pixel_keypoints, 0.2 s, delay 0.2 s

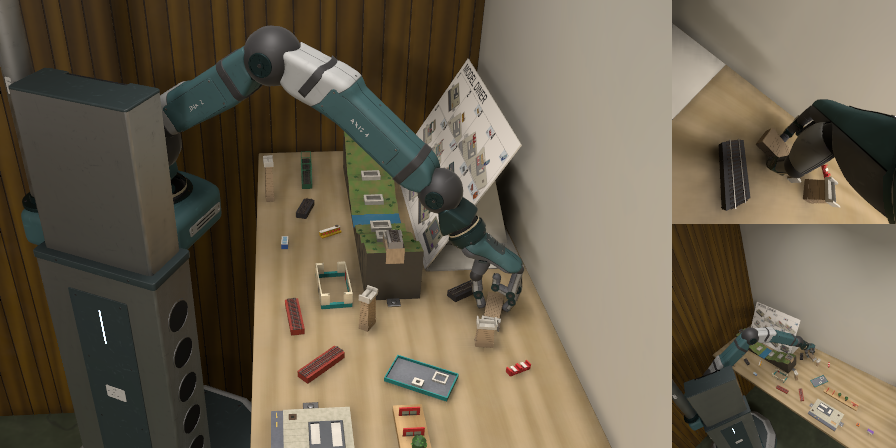R 281 139 1366, -3 90 43, 98 12 -18, 17, tips 15 25 124, 15 68 125, 7 45 63. Base. Camera 867, 1 -84 -54

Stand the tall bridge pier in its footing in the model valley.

R664534488640621490671629487t500487500i500512500m499499509 B500500500
